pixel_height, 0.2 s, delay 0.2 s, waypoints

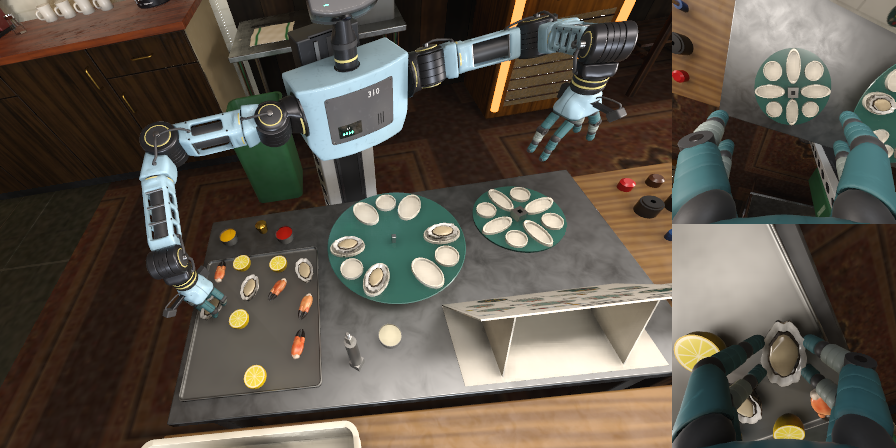R -468 787 406, 0 100 0, -90 0 43, 38, tips 19 -27 130, 19 27 131, -19 27 131, -19 -27 131. L 449 551 640, 0 100 0, -92 0 -39, 112, tips 19 66 131, 19 -66 131, -19 -66 131, -19 66 131. Base. Camera 824, -12 77 63, 99 15 0

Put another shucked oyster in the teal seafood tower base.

R207293096500501500485t500510498i500485495m500485496r500516496 L561140272500500500500 B500500500
